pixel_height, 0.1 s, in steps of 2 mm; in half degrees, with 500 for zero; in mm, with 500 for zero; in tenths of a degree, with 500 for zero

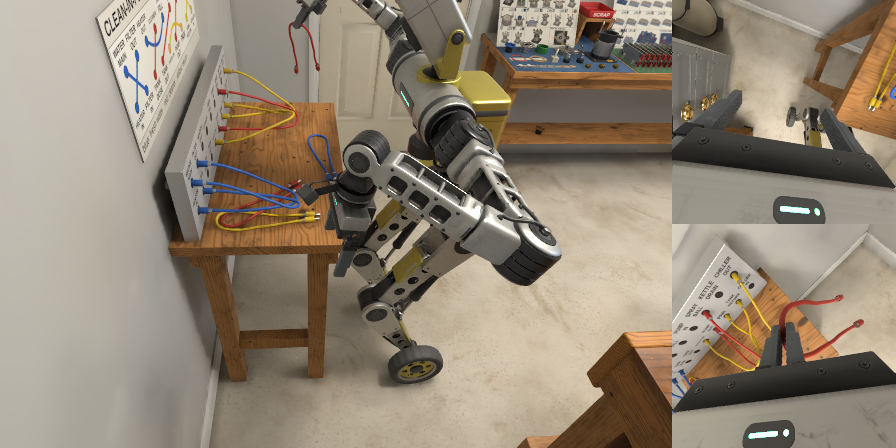R -109 506 1517, -54 83 9, 43 19 88, 7. L 24 578 550, -19 98 -3, -15 0 99, 110. Base. Camera 1590, 3 69 73, 100 -4 0

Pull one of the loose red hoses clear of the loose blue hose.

R297023543500500500493 L334245506 B500500500
